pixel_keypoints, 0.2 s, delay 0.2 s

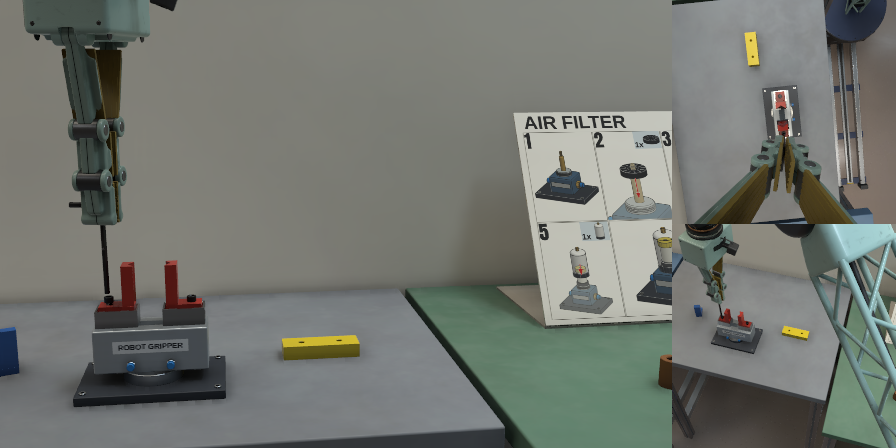R -236 -22 818, 0 98 19, -10 19 -98, 4. Camera 336, 0 -98 -20

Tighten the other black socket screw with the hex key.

R260286499264464495269467504
